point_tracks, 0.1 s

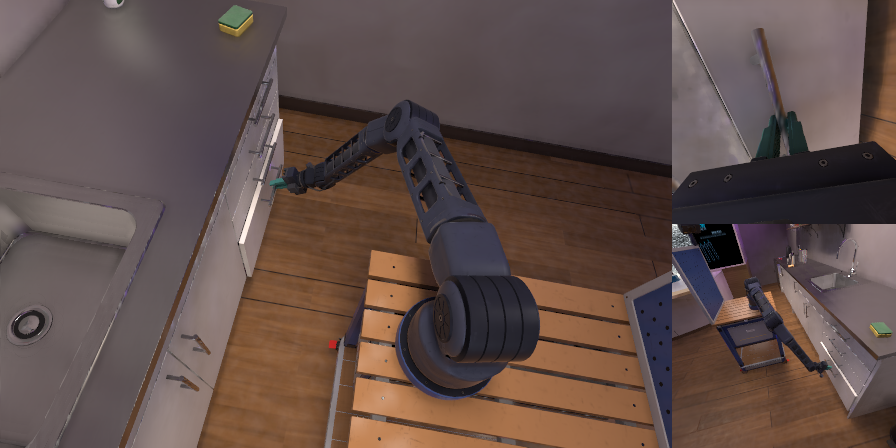R -241 -153 1545, -90 10 43, 42 53 74, 12. Camera 1469, 9 -51 -86
0: (299.7, 179.1, 1.493)
1: (271.1, 181.3, 1.533)
2: (275.5, 186.2, 1.556)

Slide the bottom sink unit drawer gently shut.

0: (297.7, 178.6, 1.492)
1: (270.0, 181.6, 1.536)
2: (272.7, 184.7, 1.551)
